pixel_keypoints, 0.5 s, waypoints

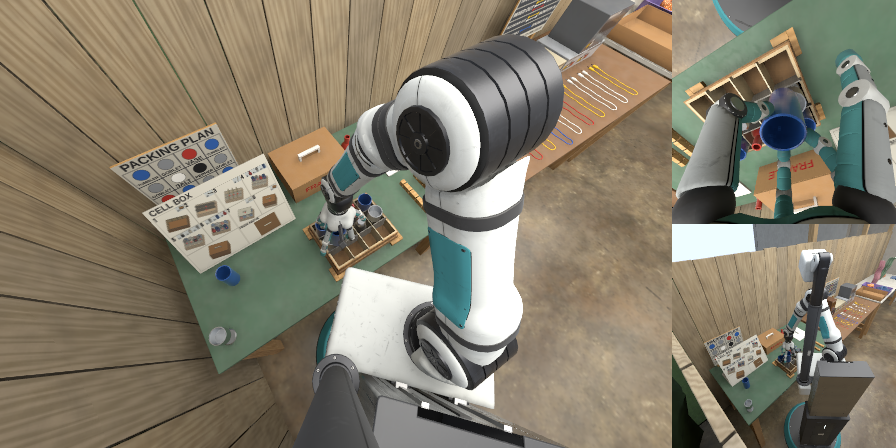R 5 17 835, 0 43 90, -68 -66 31, 48, tips 0 -32 146, 89 -29 145, 19 26 146, -19 26 146, -89 -29 145. Base. Camera 965, 0 -43 -90

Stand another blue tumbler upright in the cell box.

R530465519534496526519490508t500514494i500500500m492489495r507491496l500500500
